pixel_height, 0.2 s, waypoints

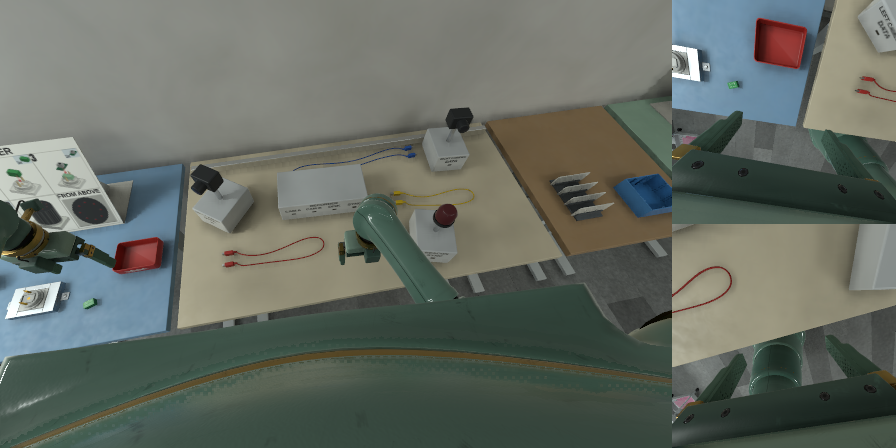R 76 669 263, 0 100 0, 99 0 12, 110. L -584 604 218, 0 100 0, 99 0 12, 110. Base. Camera 856, 0 88 47, 100 0 0

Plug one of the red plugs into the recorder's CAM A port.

R364256187 L081264251 B527461535
